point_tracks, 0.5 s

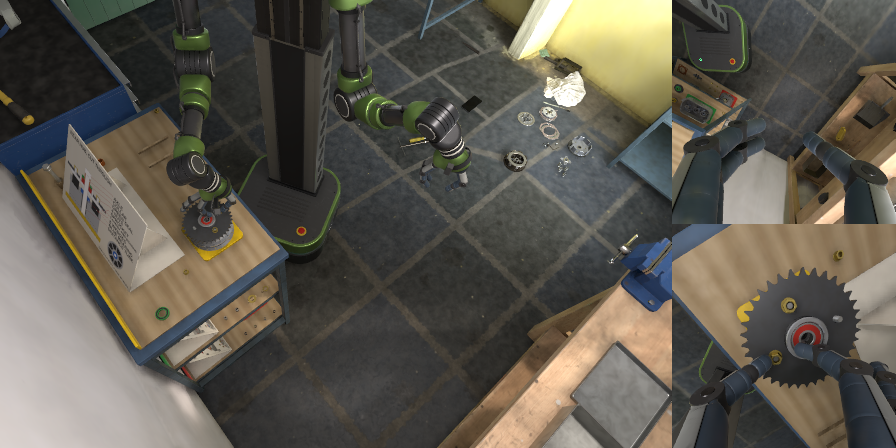R -365 -44 1333, -23 47 85, -93 14 -33, 61, tips 0 -22 146, 12 20 147, -12 92 135. L 274 -108 1170, -7 45 89, 93 36 -10, 40, tips 0 29 145, 12 -28 147, -12 -28 146. Base. Camera 2176, 7 -44 -89
0: (214.4, 187.0, 1.231)
1: (228.2, 206.8, 1.346)
2: (200.8, 210.3, 1.320)
3: (0.000, -0.022, 0.146)
4: (0.012, 0.020, 0.147)
5: (-0.012, 0.092, 0.135)
10: (451.7, 156.5, 1.063)
11: (448.5, 186.6, 1.167)
12: (427.1, 178.7, 1.173)
13: (0.000, 0.029, 0.145)
14: (0.012, -0.028, 0.147)
15: (-0.012, -0.028, 0.146)
base: (0.000, 0.000, 0.000)

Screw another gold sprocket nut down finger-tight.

0: (212.9, 186.8, 1.222)
1: (229.7, 209.8, 1.332)
2: (202.2, 203.0, 1.326)
4: (0.012, 0.019, 0.147)
5: (-0.012, 0.102, 0.130)
10: (451.8, 156.5, 1.063)
11: (448.6, 186.6, 1.167)
12: (427.0, 178.7, 1.173)
